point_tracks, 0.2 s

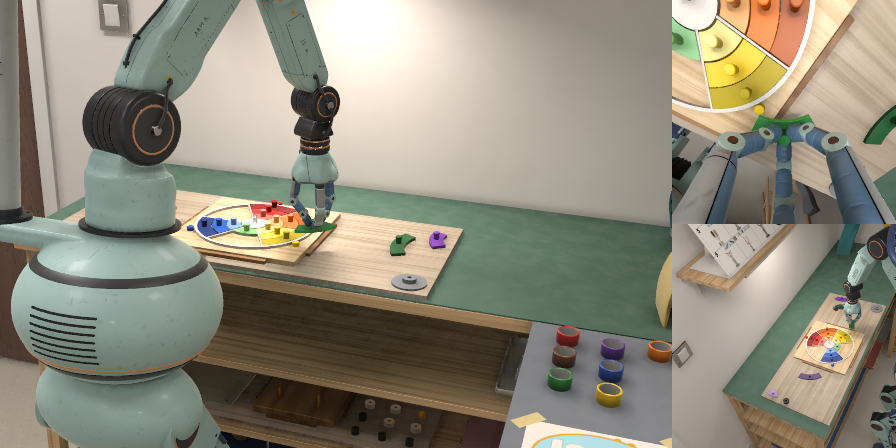R -44 -7 1819, -1 93 36, 97 10 -23, 7, tips 0 -11 146, 10 6 146, -10 6 146. Base. Camera 734, 2 -93 -36
0: (314.0, 164.0, 1.775)
1: (307.3, 218.9, 1.822)
2: (320.1, 220.3, 1.816)
3: (0.000, -0.011, 0.146)
4: (0.010, 0.006, 0.146)
5: (-0.010, 0.006, 0.146)
base: (0.000, 0.000, 0.000)

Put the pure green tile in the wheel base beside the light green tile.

0: (283.7, 161.0, 1.787)
1: (279.8, 215.4, 1.835)
2: (288.0, 217.2, 1.826)
3: (0.000, -0.001, 0.141)
4: (-0.002, -0.002, 0.138)
5: (0.002, -0.002, 0.139)
